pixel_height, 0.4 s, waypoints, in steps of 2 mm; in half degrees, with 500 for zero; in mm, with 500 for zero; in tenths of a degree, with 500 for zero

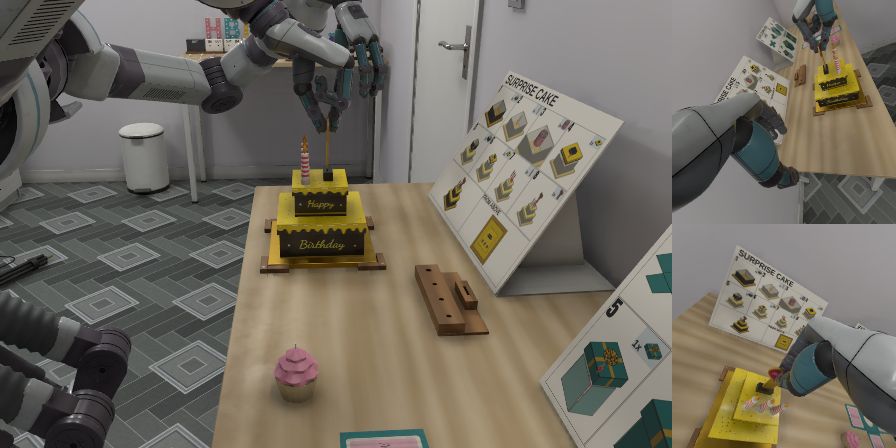R -12 235 950, 8 100 0, 99 -8 -15, 0, tips 21 47 153, 25 64 155, 9 55 78. L 42 235 1272, 0 100 0, -51 0 86, 68, tips 22 -14 153, 30 -102 155, 6 -102 154. Base. Camera 1239, 0 40 92, 100 0 0

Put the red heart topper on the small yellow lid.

R327122501t504514495i502487495m500499501 L355084502500500500501t500500500i500500500m500500500 B500500500
